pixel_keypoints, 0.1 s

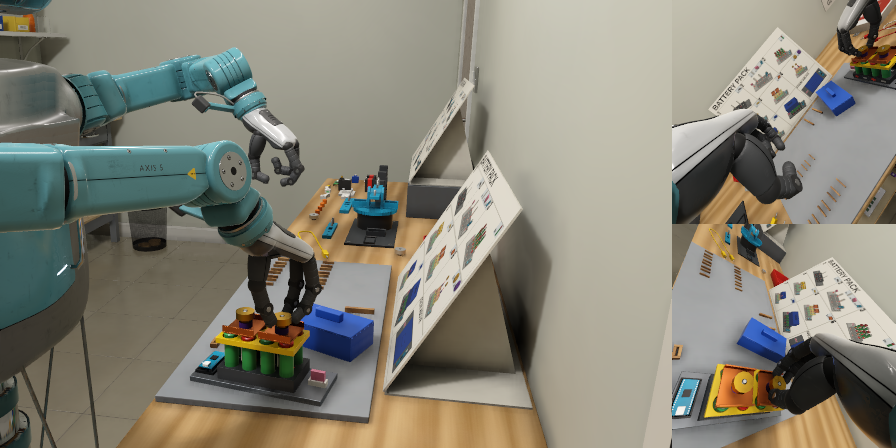R -70 115 773, -3 96 27, 78 -15 61, 16, tips 15 30 123, 25 61 125, 6 62 125. L -109 -67 1079, -3 96 29, -92 -14 37, 12, tips 18 -28 107, 18 -66 108, 6 -44 74. Camera 442, 2 -96 -28

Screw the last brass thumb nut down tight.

R446498500437633511454631489t501509498i499493498m500494498 L439342500t500500500i500501500m500500500
